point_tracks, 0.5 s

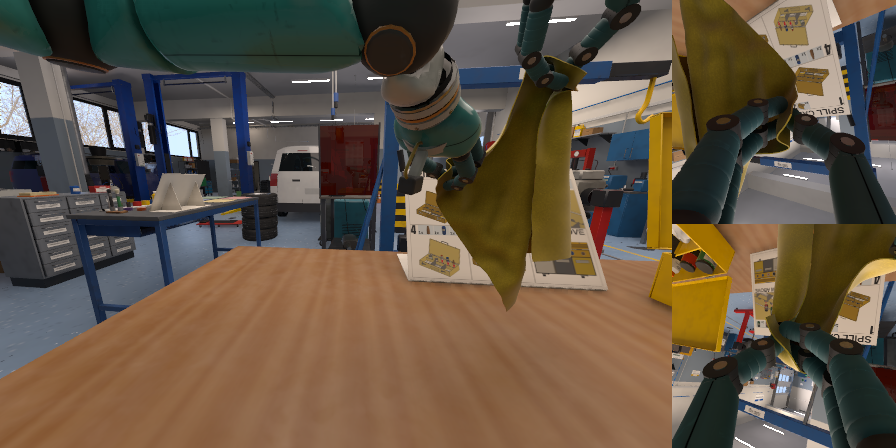R 270 -184 269, 49 53 69, -86 15 49, 0, tips 0 -5 146, 12 4 146, -12 4 148. L 168 -73 337, 53 30 79, -74 -30 61, 0, tips 0 6 146, 12 -5 148, -12 -5 147. Base. Head 22 12. Camera 1095, 0 -98 -21
0: (590.0, -76.1, 0.186)
1: (571.9, 65.4, 0.264)
2: (549.3, 73.5, 0.274)
3: (0.000, -0.005, 0.146)
4: (0.012, 0.004, 0.146)
5: (-0.012, 0.004, 0.148)
10: (431.0, 122.7, 0.242)
11: (439.5, 173.6, 0.343)
12: (453.3, 175.8, 0.331)
13: (0.000, 0.006, 0.146)
14: (0.012, -0.005, 0.148)
15: (-0.012, -0.005, 0.147)
base: (0.000, 0.000, 0.000)
head: (0.382, 0.209)

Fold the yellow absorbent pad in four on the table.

0: (668.1, -100.7, 0.165)
1: (594.6, 72.2, 0.252)
2: (574.1, 78.9, 0.256)
3: (0.000, 0.011, 0.137)
4: (0.012, -0.008, 0.141)
5: (-0.012, -0.012, 0.140)
10: (417.7, 90.4, 0.246)
11: (434.3, 164.3, 0.334)
12: (447.2, 166.5, 0.320)
13: (0.000, -0.011, 0.137)
14: (0.012, 0.010, 0.141)
15: (-0.012, 0.007, 0.141)
